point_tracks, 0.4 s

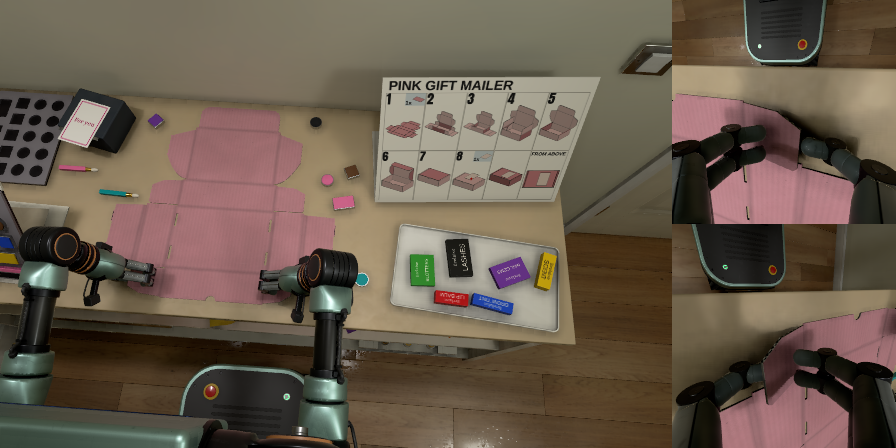R -121 139 1001, -49 25 83, -87 -24 -44, 18, tips 0 -19 130, 12 17 131, -12 17 131. L -435 120 1016, 27 35 90, -96 2 28, 33, tips 0 25 130, 12 -25 131, -12 -25 131. Base. Camera 1004, 0 -34 -94
0: (302.9, 278.9, 0.901)
1: (287.1, 288.9, 1.009)
2: (270.7, 285.8, 0.992)
3: (0.000, -0.019, 0.130)
4: (0.012, 0.017, 0.131)
5: (-0.012, 0.017, 0.131)
10: (97.3, 262.9, 0.908)
11: (126.9, 277.6, 1.023)
12: (147.3, 278.0, 1.008)
13: (0.000, 0.025, 0.130)
14: (0.012, -0.025, 0.131)
15: (-0.012, -0.025, 0.131)
base: (0.000, 0.000, 0.000)

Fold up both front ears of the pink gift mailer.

0: (303.3, 278.3, 0.903)
1: (284.2, 288.0, 1.008)
2: (273.2, 286.0, 0.996)
3: (0.000, -0.013, 0.130)
4: (0.012, 0.009, 0.131)
5: (-0.012, 0.009, 0.131)
10: (104.6, 263.2, 0.907)
11: (132.7, 277.7, 1.023)
12: (153.7, 278.2, 1.008)
13: (0.000, 0.026, 0.130)
14: (0.012, -0.025, 0.130)
15: (-0.012, -0.025, 0.130)
